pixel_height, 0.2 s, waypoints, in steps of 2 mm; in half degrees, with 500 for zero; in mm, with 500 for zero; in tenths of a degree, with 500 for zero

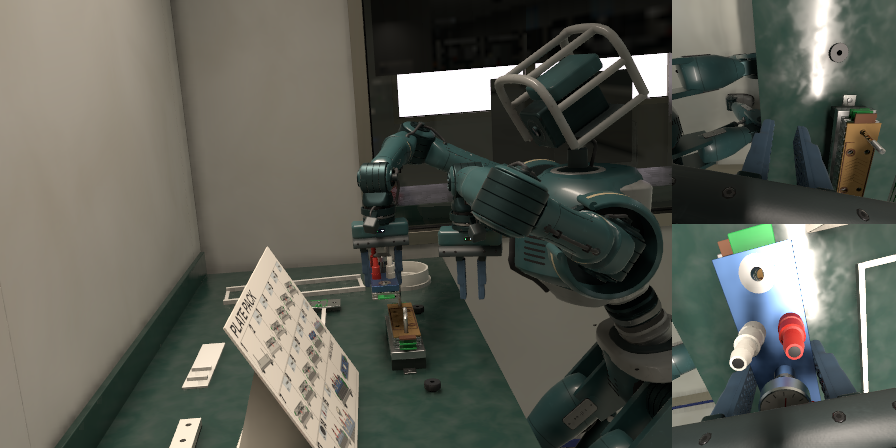R 61 435 1422, 0 100 0, -100 0 0, 52. L 218 429 1282, 0 100 0, -97 0 25, 22. Base. Camera 1365, -2 21 98, 100 8 0

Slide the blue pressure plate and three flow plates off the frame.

R363280463500500500490 L472291468 B500500500
